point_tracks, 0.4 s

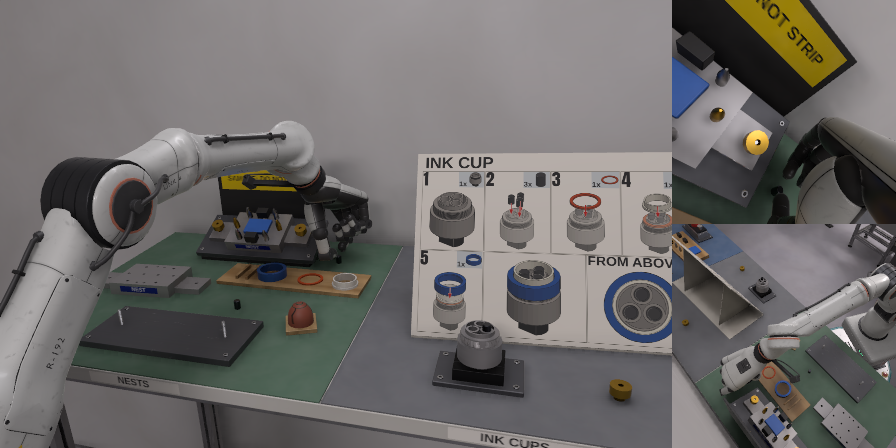R 8 67 1186, 21 95 25, 46 -32 83, 11, tips 24 44 154, 25 90 156, 9 62 106, -14 57 94, -30 55 85. Camera 1350, -6 -94 -33
0: (326.7, 200.6, 1.157)
1: (335.5, 257.2, 1.174)
2: (342.2, 251.9, 1.199)
3: (0.024, 0.044, 0.154)
4: (0.025, 0.090, 0.156)
5: (0.009, 0.062, 0.106)
6: (-0.014, 0.057, 0.094)
7: (-0.030, 0.055, 0.085)

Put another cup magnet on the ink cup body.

0: (326.7, 204.3, 1.159)
1: (336.7, 259.9, 1.180)
2: (341.5, 256.0, 1.198)
3: (0.024, 0.049, 0.154)
4: (0.025, 0.081, 0.156)
7: (-0.029, 0.056, 0.084)
